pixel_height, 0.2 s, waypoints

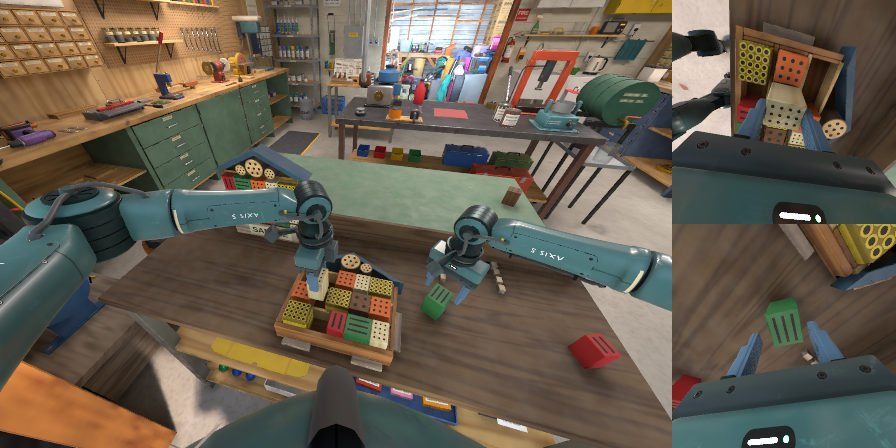R 265 496 342, 0 100 0, -70 0 71, 64. L -42 445 341, 0 100 0, 25 0 97, 47. Base. Head 0 40. Camera 588, 0 64 77, 100 0 0

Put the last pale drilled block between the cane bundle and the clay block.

R443288092 L318276138498500500491 B500500500
